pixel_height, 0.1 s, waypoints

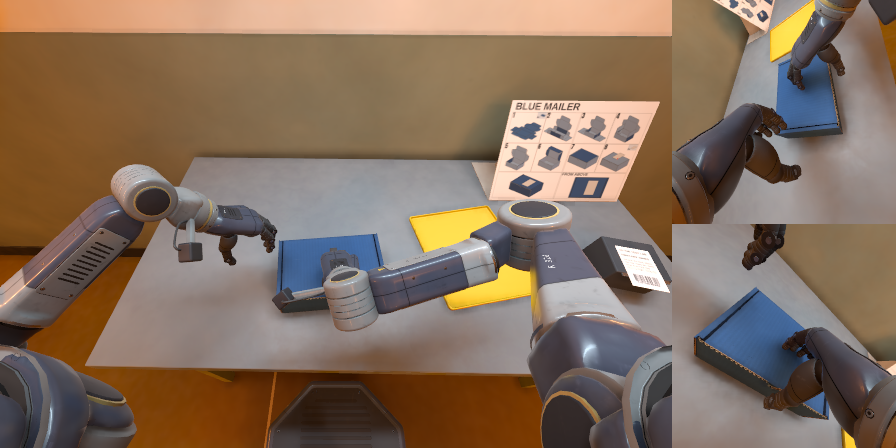R -9 567 258, 0 100 2, -13 -2 99, 86, tips 15 -3 125, 21 95 126, 4 102 125, -13 96 122, -27 95 107. L -183 490 294, -8 99 -6, -86 -10 -51, 63, tips 15 -8 125, 21 -86 125, 4 -86 125, -13 -87 121, -27 -89 109. Base. Head 0 53. Camera 658, 0 80 60, 100 0 0

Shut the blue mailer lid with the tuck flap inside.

R331282098498500500497t500500500i500501500m500490501r500500500l499502500 L250252167500500499499t500501500i500500500m500500500r500500500l500499500 B500500500 E501499
